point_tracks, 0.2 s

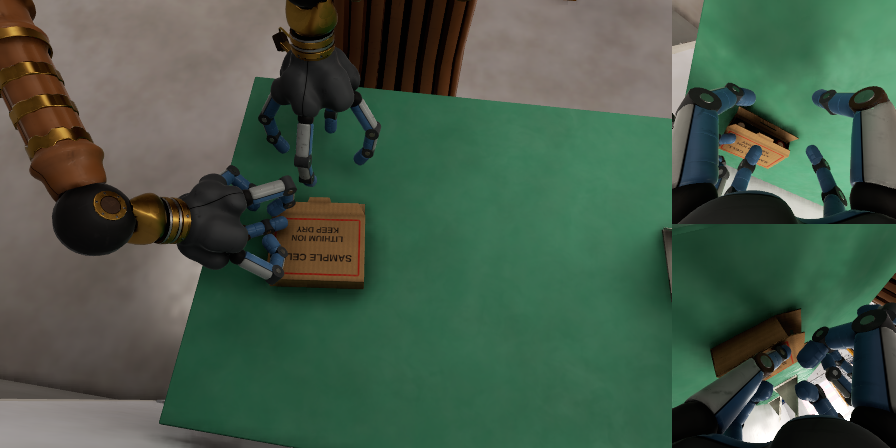R -93 -2 706, 62 1 78, 66 -55 -51, 14, tips 0 1 178, 34 0 133, 0 35 132, -34 0 132. L -26 -126 735, 3 62 78, 24 -76 60, 112, tips 0 66 179, 66 0 179, 0 -66 179, -66 0 179. Base. Camera 708, -3 -38 -93
0: (216.1, 220.5, 0.612)
1: (271.7, 227.4, 0.715)
2: (284.0, 215.8, 0.698)
3: (0.000, 0.001, 0.178)
4: (0.034, 0.000, 0.133)
5: (0.000, 0.035, 0.132)
6: (-0.034, 0.000, 0.132)
10: (315.1, 86.9, 0.641)
11: (329.5, 124.0, 0.775)
12: (309.1, 175.9, 0.696)
13: (0.000, 0.066, 0.179)
14: (0.066, 0.000, 0.179)
15: (0.000, -0.066, 0.179)
16: (-0.066, 0.000, 0.179)
base: (0.000, 0.000, 0.000)

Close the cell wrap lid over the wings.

0: (217.1, 221.8, 0.617)
1: (271.6, 229.1, 0.720)
2: (285.2, 216.4, 0.701)
3: (0.000, -0.003, 0.180)
4: (0.034, 0.000, 0.132)
6: (-0.034, 0.000, 0.133)
10: (315.0, 84.1, 0.637)
11: (324.5, 118.9, 0.772)
12: (314.0, 173.5, 0.694)
14: (0.067, 0.000, 0.179)
